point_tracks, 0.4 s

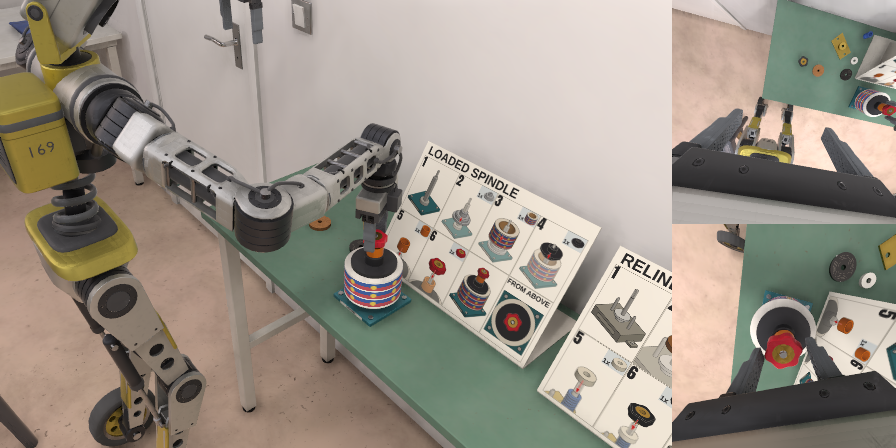R 79 24 1207, 0 81 58, 39 -54 75, 59. L -203 -419 1307, 0 81 58, 63 45 -63, 110. Base. Camera 893, 0 -81 -58
0: (376.9, 184.0, 1.137)
1: (367.6, 246.2, 1.178)
2: (381.0, 224.4, 1.236)
10: (236.0, -29.3, 1.237)
11: (257.7, 37.1, 1.266)
12: (225.6, 22.0, 1.348)
base: (0.000, 0.000, 0.000)

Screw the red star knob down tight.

0: (377.1, 184.1, 1.137)
1: (383.7, 246.2, 1.178)
2: (365.7, 224.5, 1.236)
